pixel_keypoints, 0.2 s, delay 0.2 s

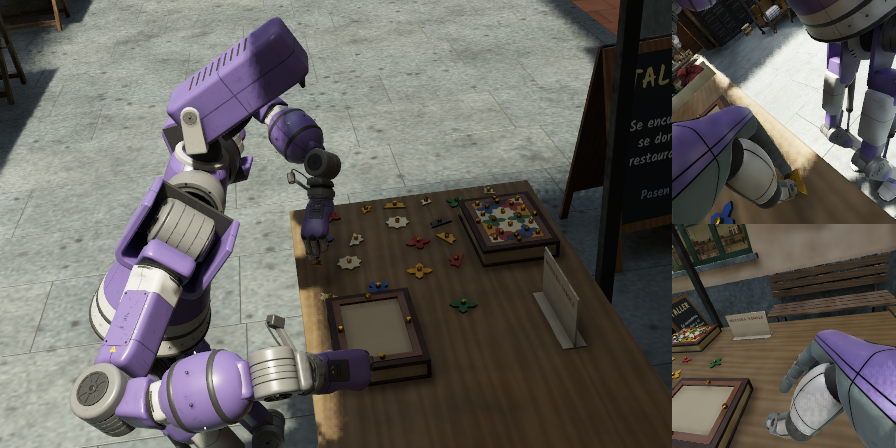R 21 242 1393, 4 24 97, 100 -9 -2, 15, tips 15 26 124, 15 68 125, 6 44 74, -10 40 66. L -50 79 1964, 9 85 51, 20 -52 83, 0, tips 15 -35 124, 16 -58 126, 6 -44 64, -10 -42 57. Base. Camera 1135, -9 -85 -51

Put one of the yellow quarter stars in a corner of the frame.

R509703500503712500520710500t500500500i500500500m500500500r500500500 L487481469492544468492549471t501490497i502509497m500499498r500500500 B500500500
